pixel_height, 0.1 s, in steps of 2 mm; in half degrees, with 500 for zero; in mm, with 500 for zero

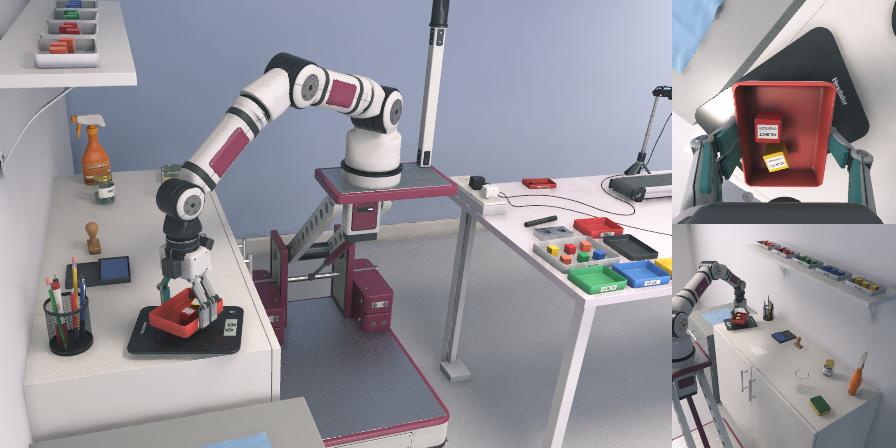R -268 730 1139, 0 100 0, -89 0 46, 94. Camera 1607, 2 42 91, 100 -5 0

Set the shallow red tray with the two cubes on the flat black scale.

R186317431500500500489
